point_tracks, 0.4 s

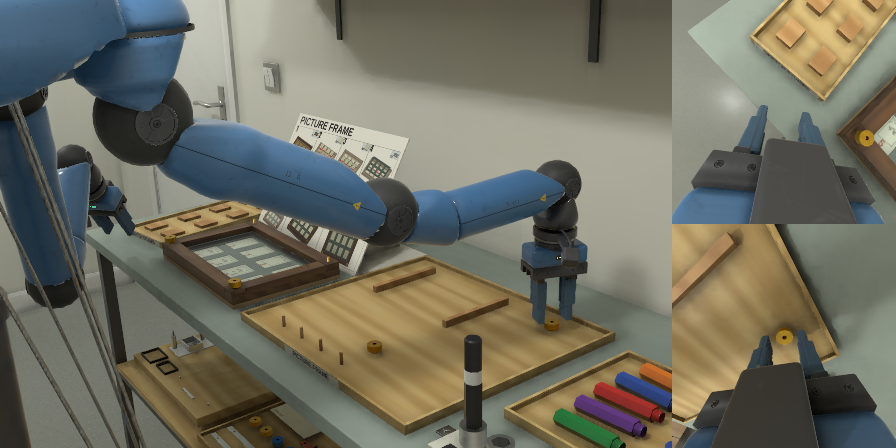R 361 148 1339, 5 95 31, 98 -11 17, 38. L -493 7 1822, 22 60 77, 95 5 -31, 46. Base. Camera 1470, -5 -95 -31
0: (553.5, 244.0, 1.301)
1: (535.0, 313.8, 1.334)
2: (567.1, 309.3, 1.344)
10: (94.2, 193.0, 1.730)
11: (130.6, 227.1, 1.812)
12: (105.3, 225.5, 1.832)
base: (0.000, 0.000, 0.000)

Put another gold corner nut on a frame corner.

0: (553.5, 246.0, 1.303)
1: (535.0, 315.8, 1.335)
2: (567.2, 311.3, 1.345)
10: (94.3, 193.2, 1.730)
11: (130.6, 227.3, 1.812)
12: (105.4, 225.7, 1.833)
